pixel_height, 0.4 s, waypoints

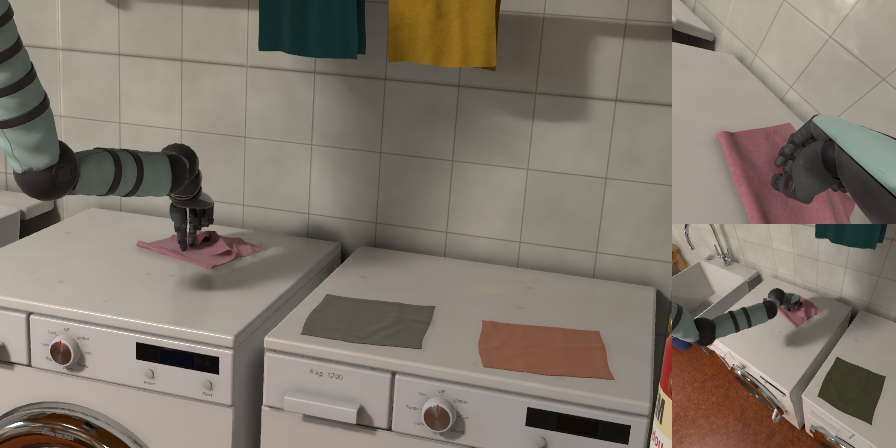R -273 604 1925, 1 99 12, 7 -12 99, 8, tips 15 36 124, 21 59 125, 5 59 125, -11 40 67, -27 38 59. Base. Camera 621, 1 28 96, 100 -5 0

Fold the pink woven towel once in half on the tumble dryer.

R184241016499500500504t500496501i500503500m500503500r500500500l500500500 B500500500
